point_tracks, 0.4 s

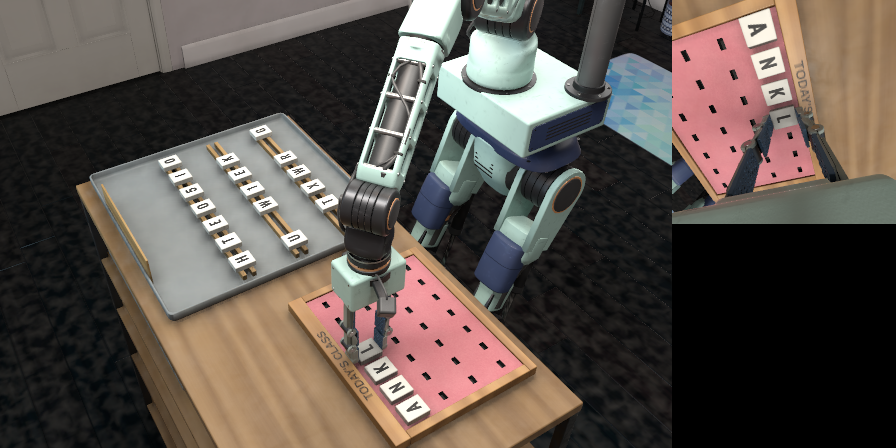R 49 190 1161, 1 76 65, -86 34 -39, 41. Base. Camera 957, -1 -75 -66
0: (367.0, 289.2, 1.083)
1: (381.3, 333.9, 1.173)
2: (349.5, 349.4, 1.150)
base: (0.000, 0.000, 0.000)

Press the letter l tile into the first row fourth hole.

0: (366.7, 290.3, 1.085)
1: (378.4, 335.8, 1.174)
2: (352.3, 348.5, 1.154)
